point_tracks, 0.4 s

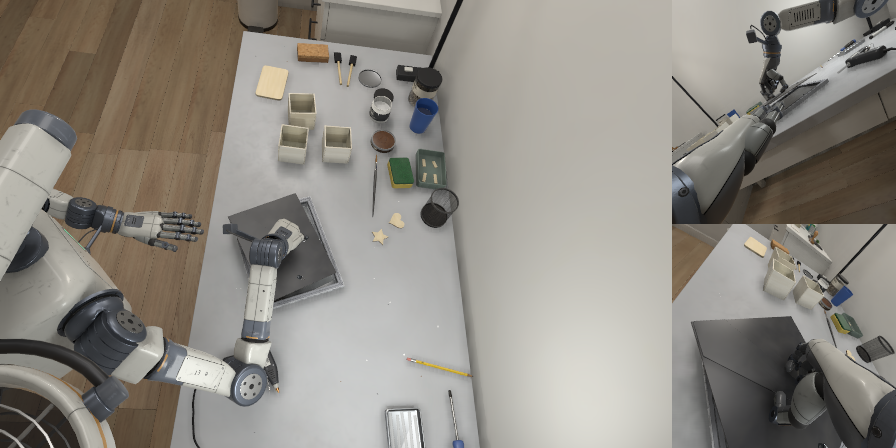R -153 54 1094, -20 41 89, 43 -78 46, 20, tips 17 22 107, 18 70 108, 6 45 62, -10 43 55, -22 42 51. L -440 60 1104, 36 49 79, -93 21 29, 29, tips 55 -104 74, 27 -143 97, 5 -154 102, -17 -145 97, -40 -123 85. Camera 1821, 14 -45 -88
0: (280.7, 225.0, 0.987)
1: (273.3, 249.8, 1.085)
2: (280.9, 237.5, 1.103)
3: (0.017, 0.022, 0.107)
4: (0.018, 0.070, 0.108)
5: (0.006, 0.045, 0.062)
6: (-0.010, 0.043, 0.055)
7: (-0.022, 0.042, 0.051)
10: (136.6, 223.6, 1.009)
11: (162.3, 247.5, 1.111)
12: (177.5, 243.8, 1.097)
13: (0.055, -0.104, 0.074)
14: (0.027, -0.143, 0.097)
15: (0.005, -0.154, 0.102)
16: (-0.017, -0.145, 0.097)
17: (-0.040, -0.123, 0.085)

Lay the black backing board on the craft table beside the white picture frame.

0: (312.6, 235.3, 0.977)
1: (303.7, 256.8, 1.078)
2: (308.9, 249.4, 1.089)
3: (0.018, 0.030, 0.104)
4: (0.019, 0.061, 0.105)
6: (-0.011, 0.044, 0.055)
7: (-0.022, 0.041, 0.051)
10: (136.6, 223.6, 1.009)
11: (162.2, 247.6, 1.111)
12: (177.6, 243.9, 1.097)
14: (0.027, -0.143, 0.096)
15: (0.005, -0.153, 0.102)
16: (-0.017, -0.144, 0.098)
